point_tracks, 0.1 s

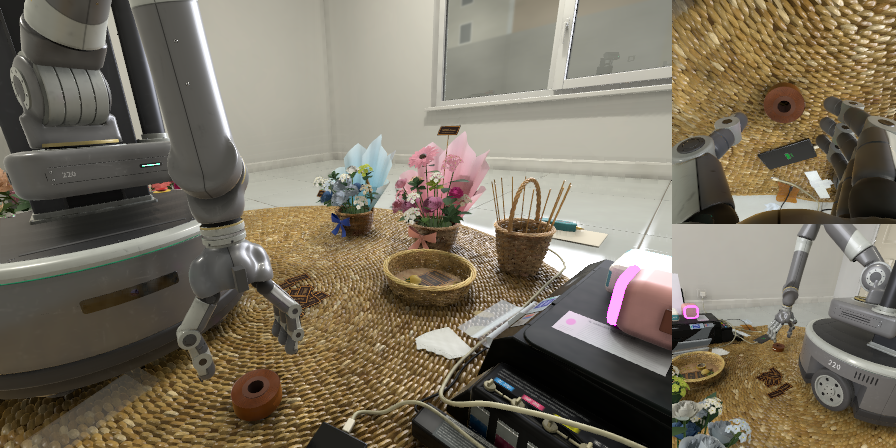R -139 195 478, 11 97 24, 85 -21 48, 100, tips 0 -63 176, 30 60 178, 0 61 178, -30 60 178. Camera 430, -6 -95 -31
0: (231.8, 276.3, 0.450)
1: (206.1, 363.6, 0.449)
2: (281.8, 332.1, 0.507)
3: (0.000, -0.063, 0.176)
4: (0.030, 0.060, 0.178)
5: (0.000, 0.061, 0.178)
6: (-0.030, 0.060, 0.178)

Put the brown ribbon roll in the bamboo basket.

0: (232.1, 280.9, 0.452)
1: (206.2, 368.4, 0.450)
2: (282.0, 336.3, 0.508)
4: (0.030, 0.061, 0.178)
5: (0.000, 0.061, 0.179)
6: (-0.030, 0.061, 0.178)
